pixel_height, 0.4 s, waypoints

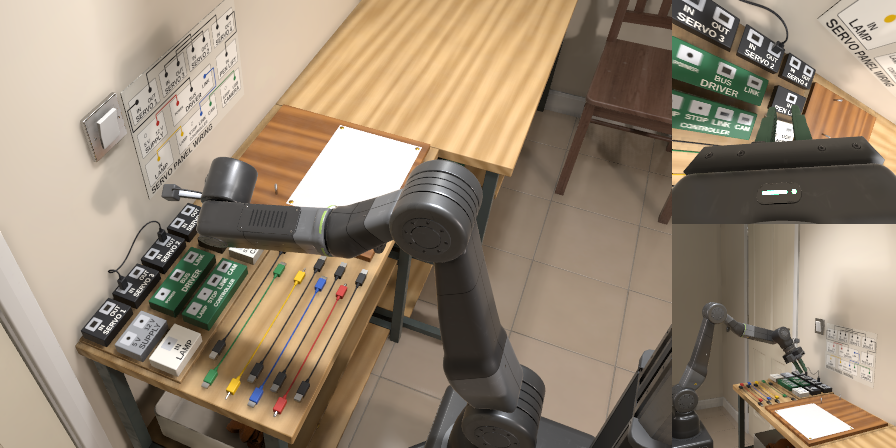R -228 923 884, -29 84 45, -5 -48 87, 21. Base. Camera 1045, 0 72 69, 100 -1 0

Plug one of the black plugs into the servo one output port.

R235224108519476461500 B500500500
